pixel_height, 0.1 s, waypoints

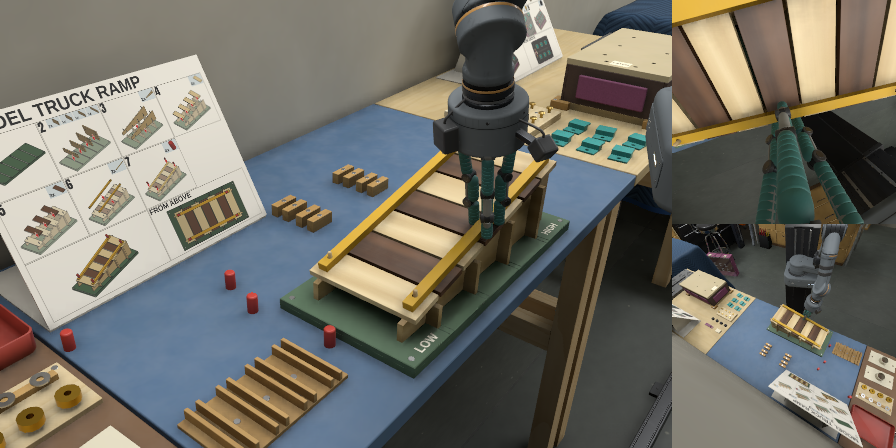R 217 478 840, 13 98 15, 15 -17 97, 24. Base. Camera 572, 0 50 87, 100 0 0

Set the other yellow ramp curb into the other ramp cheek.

R486219094499500500514 B500499500
